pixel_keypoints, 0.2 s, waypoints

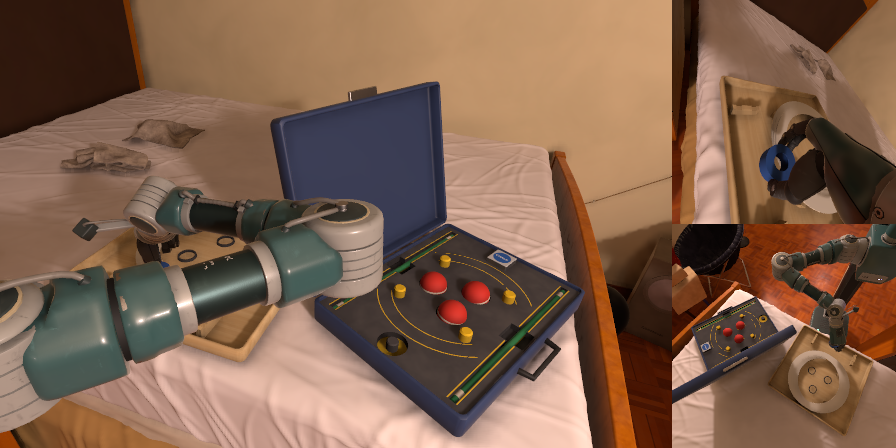R -346 89 842, -4 84 54, -48 -49 73, 48, tips 15 14 124, 24 78 125, 6 77 125, -10 43 56, -22 42 50. Base. Camera 648, 4 -85 -53

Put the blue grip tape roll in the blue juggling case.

R331503469346596477338572465t501510499i499495499m500496499r500500500l500500500
